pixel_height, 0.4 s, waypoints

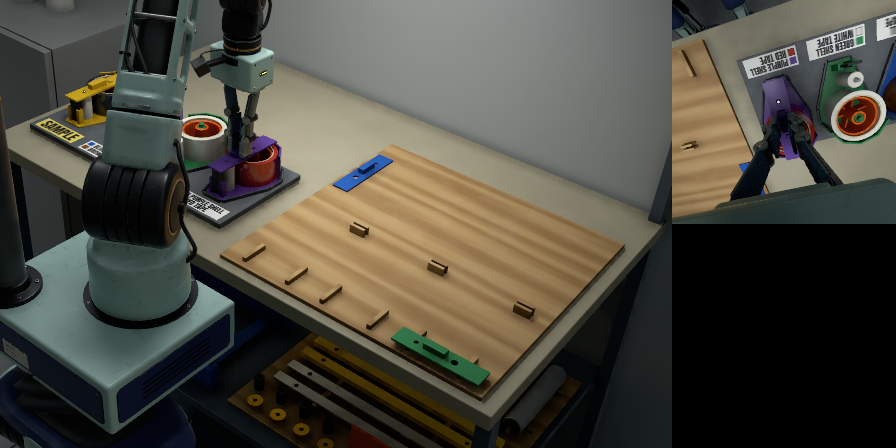R -113 856 1476, -1 100 -1, -79 0 61, 13. Base. Camera 954, 4 57 82, 100 -7 0

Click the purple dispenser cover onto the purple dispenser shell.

R239146090500500500487 B500500500
